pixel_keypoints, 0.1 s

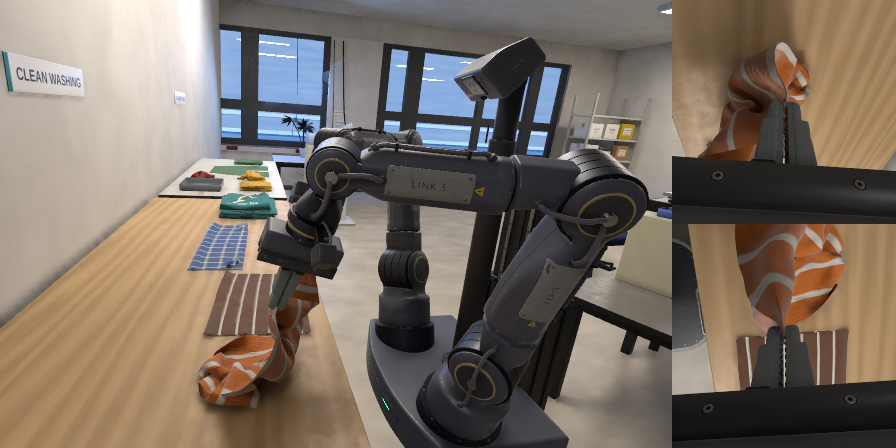R -68 39 804, -28 96 -7, -91 -29 -29, 3. L -87 114 565, -39 83 40, -91 -29 -29, 2. Base. Camera 1318, 7 -96 -28

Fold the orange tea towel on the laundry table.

R490426484473507481466502483 L490486450448586449459591447 B500500500
